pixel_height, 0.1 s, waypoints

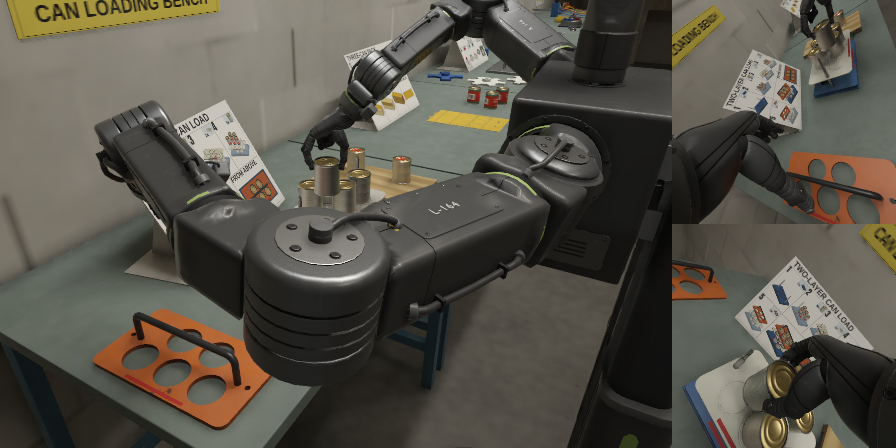R -21 372 921, 0 100 1, -99 0 16, 47, tips 13 10 105, 21 69 105, 5 70 105, -8 35 47, -18 35 43. L -213 346 585, 0 100 0, 21 0 -98, 81, tips 13 10 103, 18 -89 104, 3 -90 105, -11 -90 102, -24 -88 86. Base. Camera 587, 0 49 87, 100 1 0

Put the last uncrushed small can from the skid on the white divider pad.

R326192155499500500486t503533491i498483497m499481495r500499500l500500500 L184236241500500500500 B500500500
